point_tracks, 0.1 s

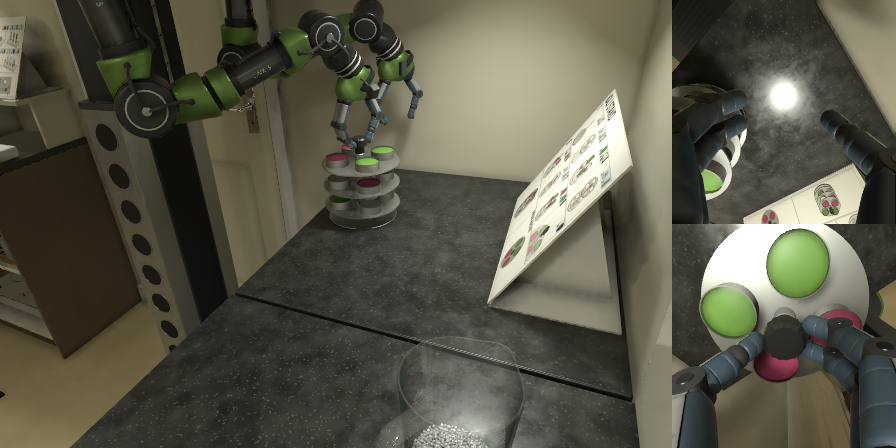R 50 -187 978, 8 88 48, -85 31 -42, 29, tips 0 -24 145, 12 23 146, -12 21 146. L 153 -273 1120, 8 88 48, 94 -22 25, 60, tips 0 39 145, 12 -38 146, -12 -38 147. Base. Camera 1353, -7 -88 -48
0: (354.4, 81.5, 0.921)
1: (366.9, 135.2, 0.989)
2: (348.4, 140.3, 0.968)
3: (0.000, -0.024, 0.145)
4: (0.012, 0.023, 0.146)
5: (-0.012, 0.021, 0.146)
10: (395.3, 64.2, 1.063)
11: (410.2, 111.7, 1.130)
12: (381.2, 116.8, 1.110)
13: (0.000, 0.039, 0.145)
14: (0.012, -0.038, 0.146)
15: (-0.012, -0.038, 0.147)
base: (0.000, 0.000, 0.000)

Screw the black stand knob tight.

0: (354.5, 81.8, 0.921)
1: (368.3, 135.1, 0.990)
2: (347.2, 140.9, 0.967)
3: (0.000, -0.027, 0.145)
4: (0.012, 0.028, 0.146)
5: (-0.012, 0.026, 0.146)
10: (395.3, 64.3, 1.062)
11: (410.4, 111.7, 1.130)
12: (381.1, 116.9, 1.110)
15: (-0.012, -0.039, 0.147)
